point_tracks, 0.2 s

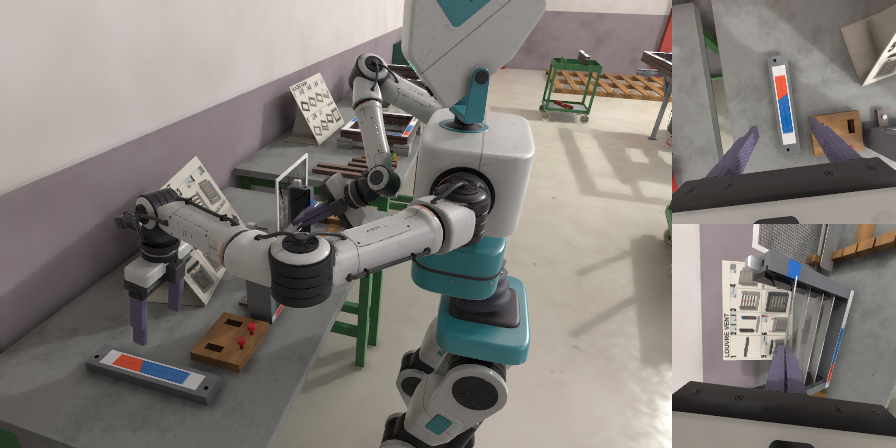R -95 -2 1170, -79 37 49, 52 82 24, 1. L -350 190 898, -21 83 51, 30 -44 84, 95. Base. Camera 772, 2 -88 -47
0: (335.1, 203.9, 1.111)
1: (295.8, 218.7, 1.167)
2: (300.3, 225.4, 1.172)
10: (158.1, 271.9, 0.836)
11: (174.8, 302.2, 0.946)
12: (137.7, 338.4, 0.849)
base: (0.000, 0.000, 0.000)

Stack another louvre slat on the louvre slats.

0: (333.4, 205.0, 1.113)
1: (294.3, 219.8, 1.169)
2: (298.5, 226.2, 1.174)
10: (157.7, 272.0, 0.836)
11: (174.5, 302.3, 0.946)
12: (137.4, 338.6, 0.849)
